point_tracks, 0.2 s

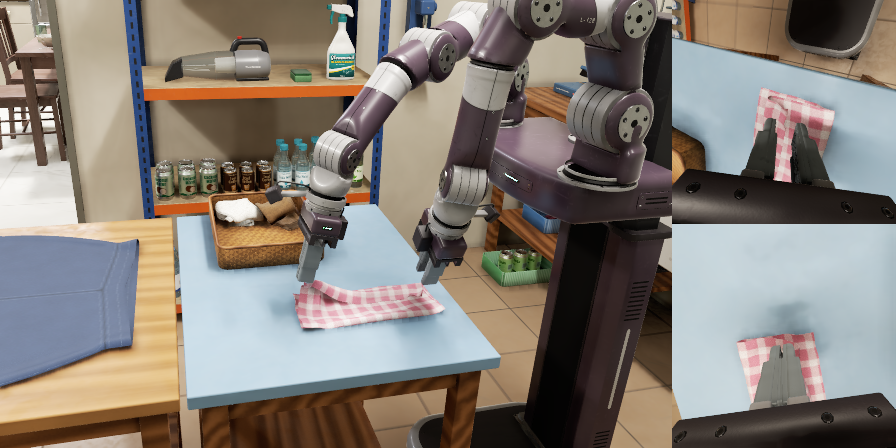R -53 88 1115, -25 92 30, -25 -37 90, 2. L 166 87 1146, -15 68 72, 21 73 -64, 20. Base. Camera 1398, 3 -92 -40
0: (321.5, 210.2, 1.079)
1: (306.2, 275.7, 1.106)
2: (303.6, 270.4, 1.125)
10: (444.7, 226.5, 1.059)
11: (430.0, 279.7, 1.133)
12: (423.3, 262.4, 1.159)
base: (0.000, 0.000, 0.000)

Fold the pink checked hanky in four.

0: (314.7, 220.1, 1.101)
1: (301.5, 283.5, 1.132)
2: (299.2, 278.1, 1.151)
10: (444.6, 226.7, 1.059)
11: (429.9, 279.9, 1.133)
12: (423.2, 262.5, 1.158)
